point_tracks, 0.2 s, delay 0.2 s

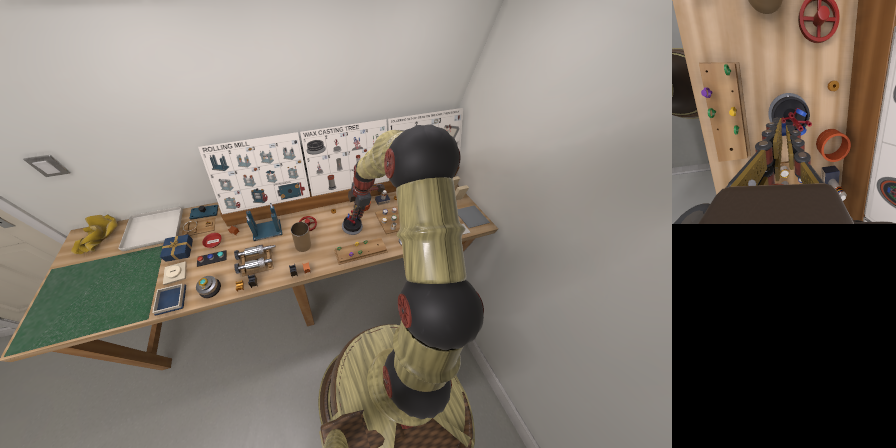R 91 -43 1004, -4 50 86, -27 -84 47, 6. Camera 890, 0 -62 -79
0: (358.8, 197.2, 0.901)
1: (356.1, 215.7, 0.998)
2: (354.3, 211.0, 1.011)

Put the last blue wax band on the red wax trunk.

0: (358.0, 200.5, 0.918)
1: (355.2, 217.7, 1.017)
2: (353.8, 214.1, 1.026)
